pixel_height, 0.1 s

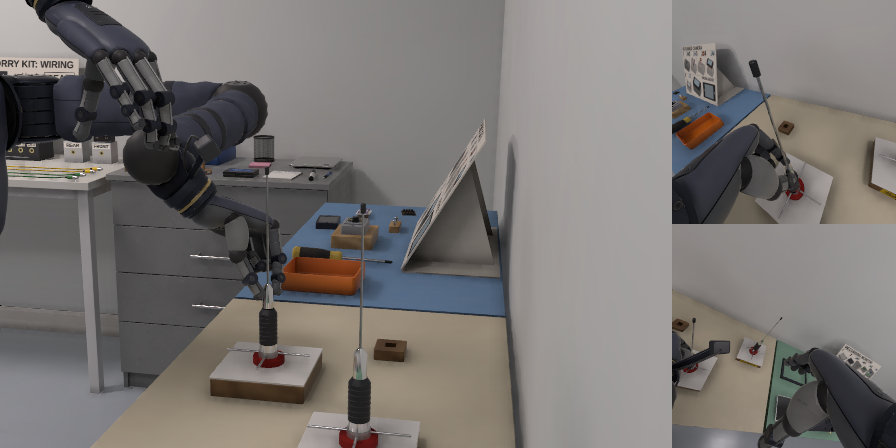R -222 102 837, 0 100 0, 89 0 -45, 96, tips 15 -12 123, 21 106 124, 4 106 125, -13 107 122, -28 104 102. L -87 319 993, 28 90 -33, -76 0 -65, 3, tips 15 -34 125, 16 -60 126, 7 -43 74, -10 -40 66, -22 -39 59. Camera 450, 0 23 97, 100 -1 0

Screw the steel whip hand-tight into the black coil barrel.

R123132349 L266286131500500500497t502483493i503517493m500500498r500500498l501500498
